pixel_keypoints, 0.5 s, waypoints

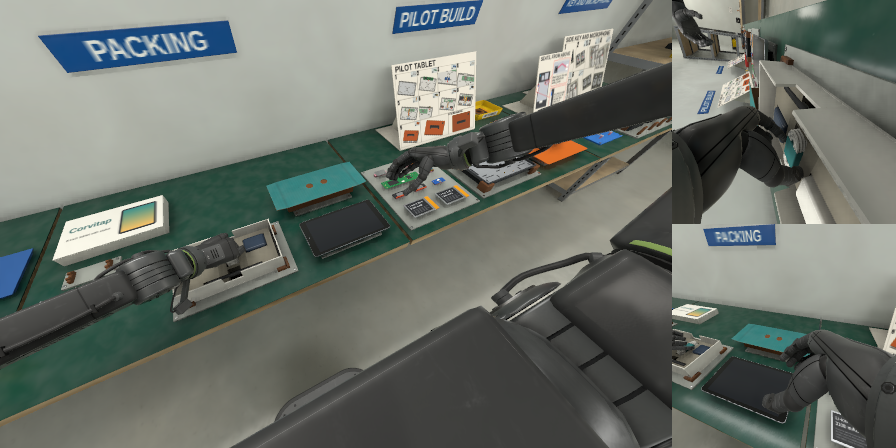R 144 -95 512, -58 70 42, -42 -70 58, 50, tips 13 8 105, 18 71 106, 3 71 105, -10 71 102, -23 73 92. L -273 71 575, -29 1 96, -90 34 -27, 26, tips 13 -13 104, 14 -64 105, 6 -38 52, -9 -36 47, -18 -35 43. Base. Camera 525, 0 -64 -77

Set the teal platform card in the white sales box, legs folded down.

R602369500570450504554425496t500500500i500499500m500500500r500500500l500500500 L377536446381534459396525455t500499500i499500500m500501507r500500504l500501503 B500500500
